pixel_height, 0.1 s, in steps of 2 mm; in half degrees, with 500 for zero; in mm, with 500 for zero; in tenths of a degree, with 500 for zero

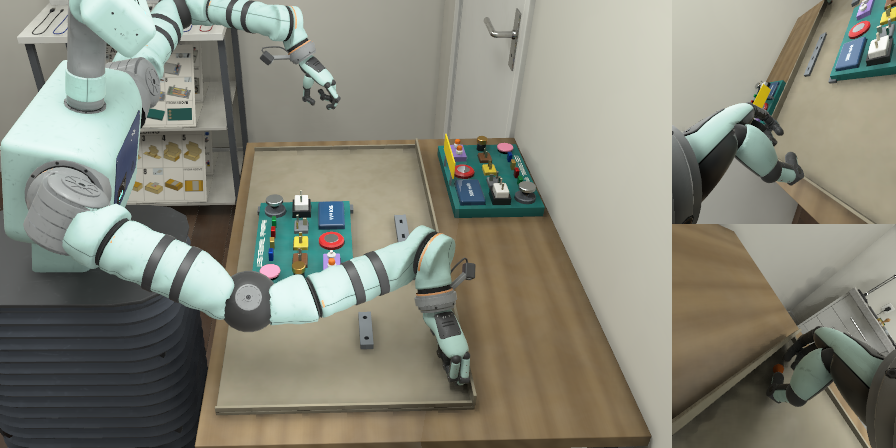R 175 859 766, 0 100 0, 28 0 -96, 11, tips 14 23 91, 14 56 91, 5 36 63. L -42 721 1440, 0 100 0, -86 0 51, 18, tips 14 -18 90, 14 -61 91, 6 -36 62. Base. Camera 1670, -1 59 81, 100 1 0

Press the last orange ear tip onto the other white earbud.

R450375402500500500499t500499500i499500500m500501500 L320107474500500500501t500500500i500500500m500501499 B500500500
